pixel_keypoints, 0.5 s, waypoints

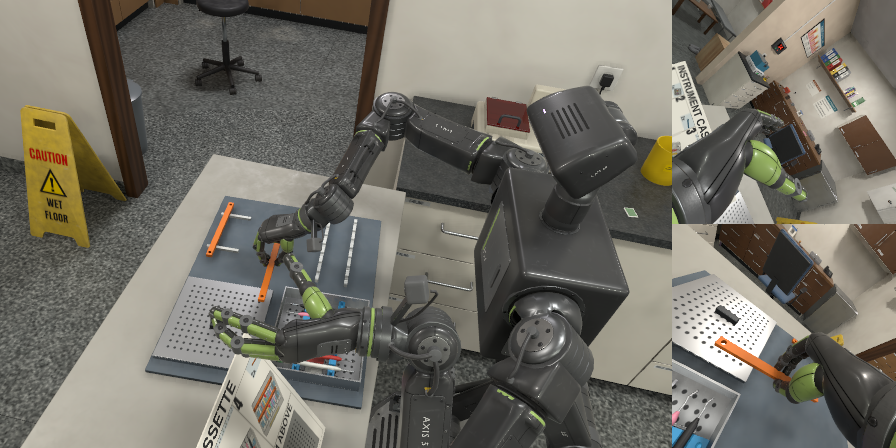R -146 82 1165, -19 70 69, -97 -23 -3, 9, tips 15 34 124, 24 58 126, 6 58 125, -10 43 56, -22 42 51. L -99 80 638, -73 -54 42, 68 -53 50, 96, tips 15 12 123, 21 -106 124, 4 -106 125, -13 -107 122, -28 -104 102. Base. Camera 1839, 9 -72 -69

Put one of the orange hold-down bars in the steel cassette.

R468556432465612437455609438t502517494i499492497m499492496r500500500l500500500 L489687500454556500384638499 B500500500
